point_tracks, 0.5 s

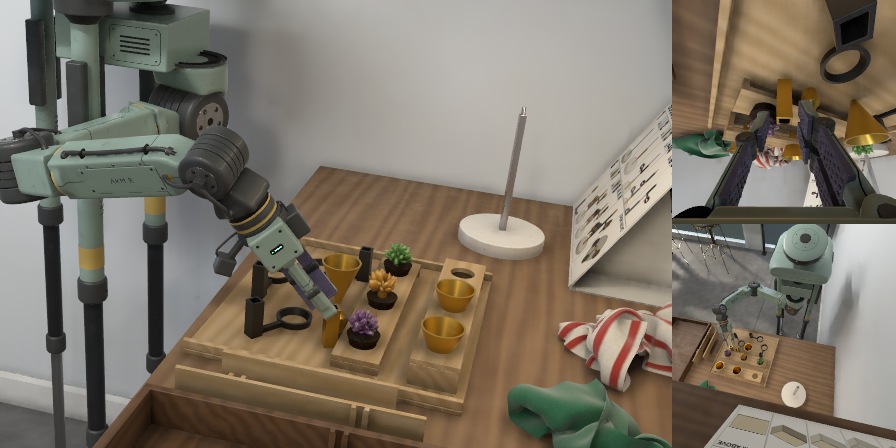R -21 101 1142, 52 72 46, -24 -40 89, 31. Base. Camera 619, 9 -92 -39
0: (270.3, 234.8, 1.086)
1: (323.8, 306.7, 1.119)
2: (315.4, 288.7, 1.164)
base: (0.000, 0.000, 0.000)

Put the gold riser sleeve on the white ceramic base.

0: (279.2, 251.6, 1.101)
1: (332.0, 322.3, 1.133)
2: (323.7, 304.0, 1.178)
base: (0.000, 0.000, 0.001)
